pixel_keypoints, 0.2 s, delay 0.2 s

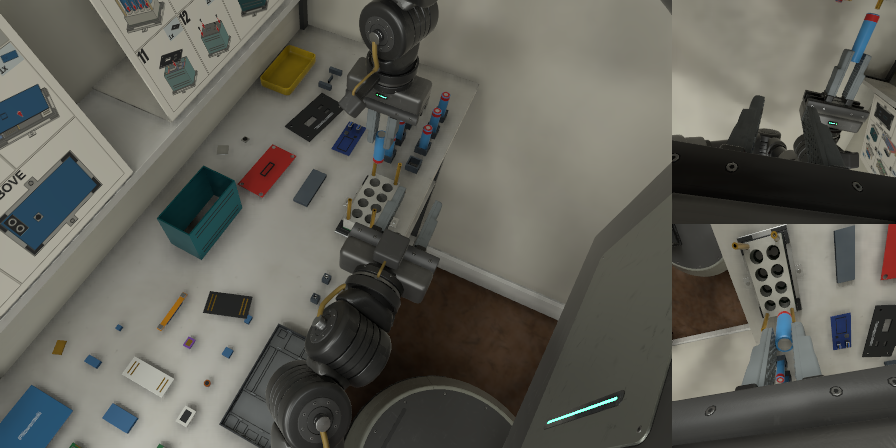R 71 -138 742, -2 52 86, -89 -39 22, 17. L 106 -26 618, 45 -76 47, -89 -39 21, 40. Base. Camera 1585, 2 -51 -86

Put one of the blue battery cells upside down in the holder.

R550319566549402558533392555 L542580500558457500600483500 B500500500
